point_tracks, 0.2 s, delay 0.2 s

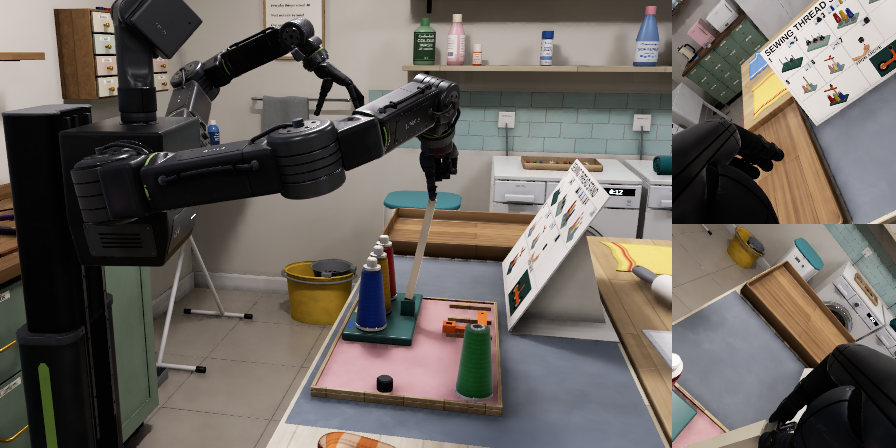R 177 -57 1222, 8 97 23, 19 -24 95, 0, tips 13 30 105, 13 48 106, 5 37 54, -9 35 48, -18 34 44. L 6 -263 1567, 0 97 25, -100 -1 3, 81, tips 13 10 103, 18 -89 104, 3 -90 105, -11 -90 102, -24 -88 86. Base. Camera 500, 0 -97 -25
0: (429.0, 125.9, 1.194)
1: (431.7, 193.0, 1.212)
2: (432.3, 190.8, 1.231)
3: (0.013, 0.030, 0.105)
4: (0.013, 0.048, 0.106)
5: (0.005, 0.037, 0.054)
6: (-0.009, 0.035, 0.048)
7: (-0.018, 0.034, 0.044)
10: (337.7, 58.1, 1.538)
11: (316.1, 110.8, 1.569)
12: (359.0, 111.0, 1.566)
13: (0.013, 0.010, 0.103)
14: (0.018, -0.089, 0.104)
15: (0.003, -0.090, 0.105)
16: (-0.011, -0.090, 0.102)
17: (-0.024, -0.088, 0.086)
base: (0.000, 0.000, 0.000)

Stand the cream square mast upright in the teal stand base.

0: (425.8, 126.5, 1.191)
1: (428.7, 193.7, 1.209)
2: (429.4, 191.5, 1.228)
3: (0.015, 0.039, 0.102)
4: (0.014, 0.039, 0.103)
6: (-0.009, 0.036, 0.049)
10: (337.6, 58.1, 1.537)
11: (315.9, 110.8, 1.569)
12: (358.9, 111.0, 1.566)
